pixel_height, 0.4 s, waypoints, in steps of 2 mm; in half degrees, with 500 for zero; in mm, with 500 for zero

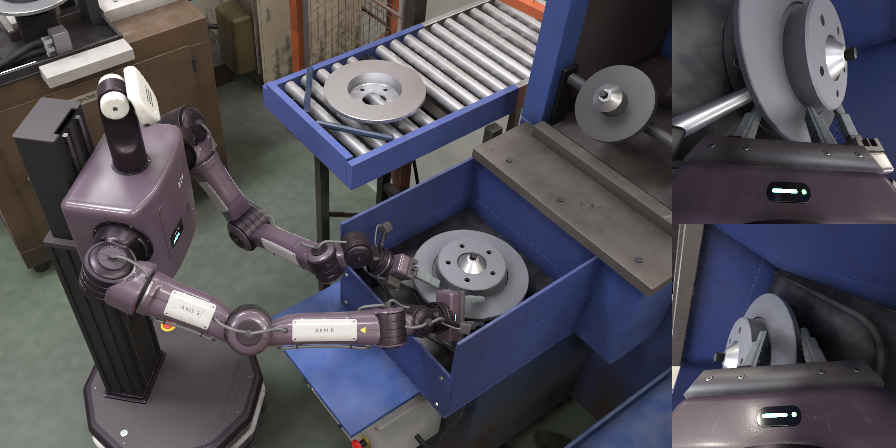R 322 1369 1038, 77 44 46, -2 74 -67, 45. L 208 1378 1125, 80 60 1, 53 -71 -47, 62. Camera 2149, 0 72 69, 100 0 0

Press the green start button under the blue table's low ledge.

R476311388500500501499 L424283385500500501500
